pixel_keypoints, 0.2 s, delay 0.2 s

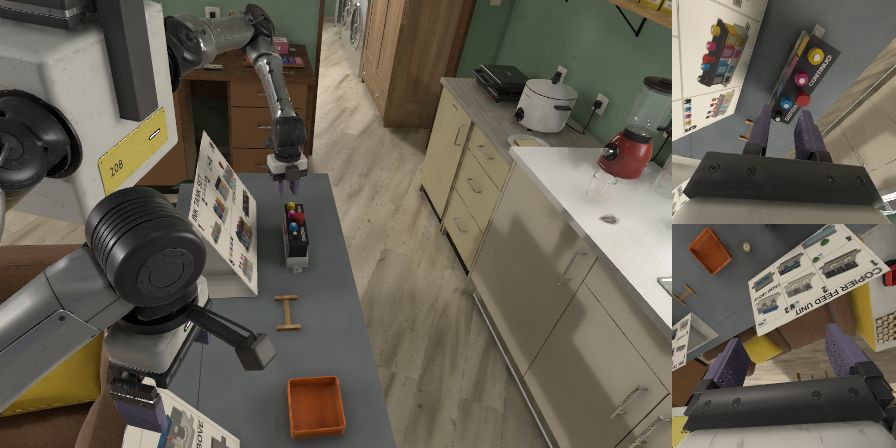R -169 152 475, -10 78 62, -19 60 -78, 94. L -136 -95 1263, -10 78 62, 90 -19 38, 31. Base. Camera 1791, 10 -78 -62

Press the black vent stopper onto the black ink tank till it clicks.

done
